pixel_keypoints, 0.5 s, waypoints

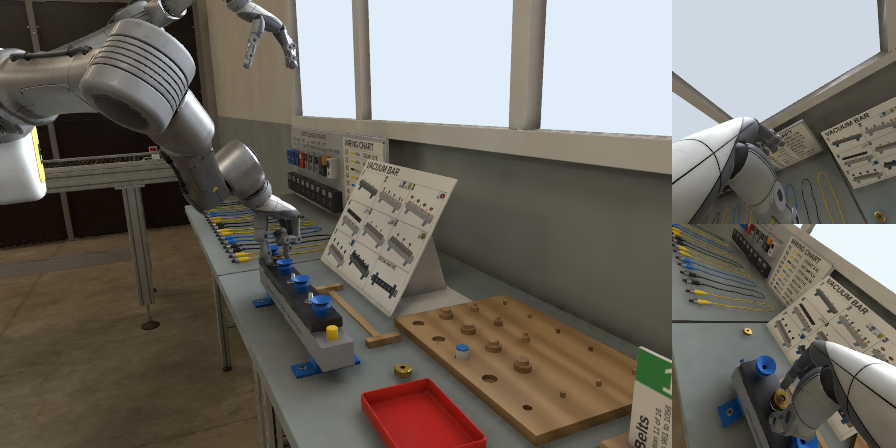R -123 67 1067, 4 97 24, 60 -22 77, 21, tips 14 25 134, 16 76 136, 7 47 77, -11 44 70. L -163 -406 1277, 4 97 24, -84 17 -51, 104, tips 9 10 133, 25 -112 135, 6 -113 135, -11 -113 131. Camera 415, -5 -97 -24

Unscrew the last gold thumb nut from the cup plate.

R437463502430547516453545488t500500500i500500500m500500502r500499501 L431183500
